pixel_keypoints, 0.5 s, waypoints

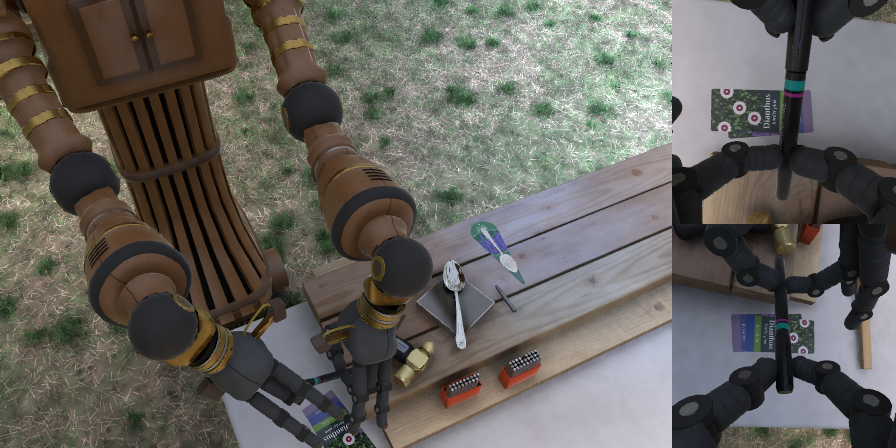R -62 226 836, 58 47 67, 55 38 -74, 6, tips 0 -13 144, 23 92 138, 0 11 146, -23 93 137. L 9 226 887, -32 74 60, -47 -67 58, 3, tips 0 13 128, 23 -77 145, 0 -8 130, -23 -84 143. Camera 1713, 0 -62 -79

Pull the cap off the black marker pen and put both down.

R381705484439740483446753488t500518490i500490506m500471483r500494504 L545645513513713511520728514t500490494i500500500m500518486r500495496
